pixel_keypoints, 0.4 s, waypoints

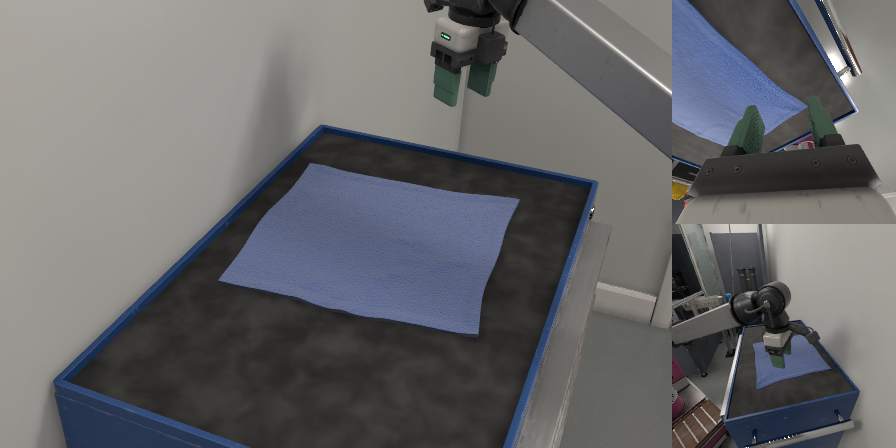R 179 -191 1148, -6 82 56, 81 -30 51, 55. Camera 610, 2 -84 -54

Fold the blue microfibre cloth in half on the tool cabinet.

R683275502662407495676382501
